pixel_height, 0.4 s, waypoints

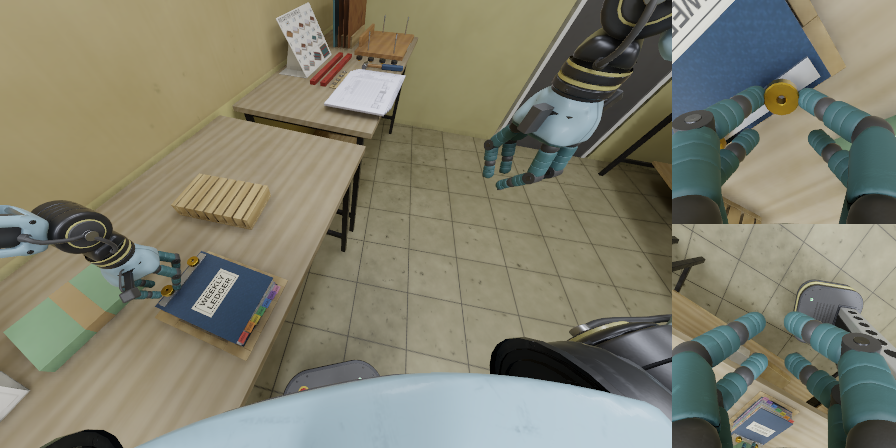R 290 255 288, 0 100 0, 34 0 -94, 12, tips 18 -21 131, 19 8 131, -19 8 131, -19 -21 131. L -393 492 195, 0 100 0, -84 0 -54, 21, tips 18 17 131, 19 -20 133, -19 -28 131, -19 28 131. Base. Camera 571, 0 80 59, 100 0 0

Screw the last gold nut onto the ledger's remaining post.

R507175315500500500501i500500500m500500500r500500500 L168281079500564500485t500495498i500510497m500500500r500500500 B500500500
